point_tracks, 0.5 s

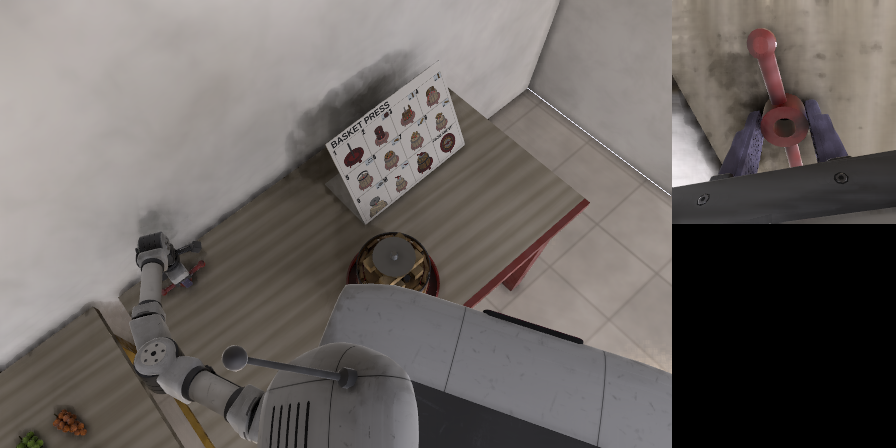R -441 155 1530, 7 44 90, 63 67 -38, 40. Base. Camera 2147, -8 -44 -90
0: (167.7, 260.8, 1.422)
1: (177.2, 269.1, 1.541)
2: (187.9, 283.8, 1.518)
base: (0.000, 0.000, 0.000)

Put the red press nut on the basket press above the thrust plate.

0: (182.2, 252.1, 1.362)
1: (191.9, 262.6, 1.479)
2: (201.3, 275.3, 1.460)
